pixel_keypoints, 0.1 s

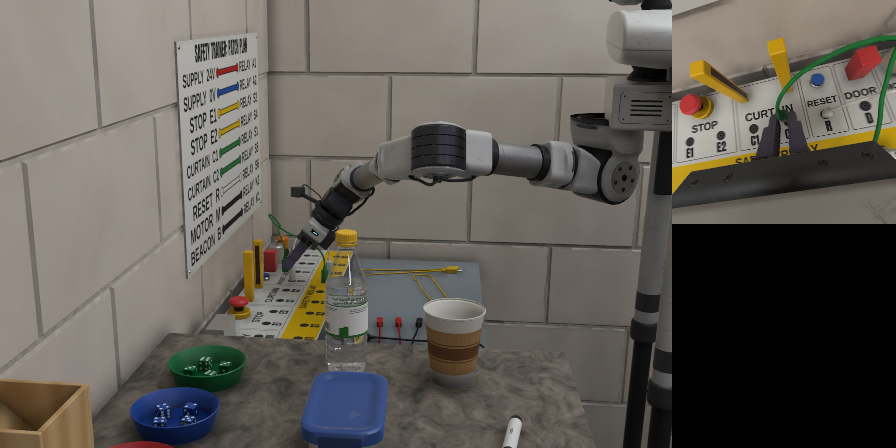R -101 84 1832, -60 75 28, 14 -25 96, 12. Base. Camera 641, 0 -97 -25

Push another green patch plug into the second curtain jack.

R487508502453571505455567499 B500500500
